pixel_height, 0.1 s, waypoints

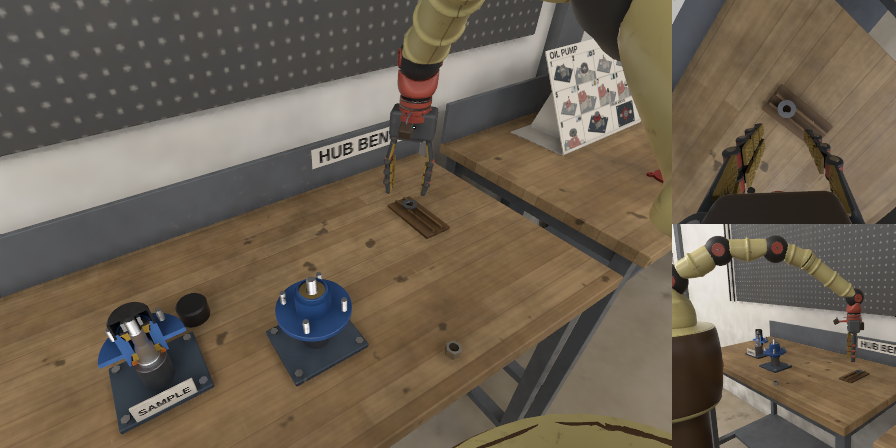R 151 499 776, 0 100 -1, 95 0 -30, 63. Base. Camera 595, -1 62 79, 100 2 0

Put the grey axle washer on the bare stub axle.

R411187065502502500500 B500500500
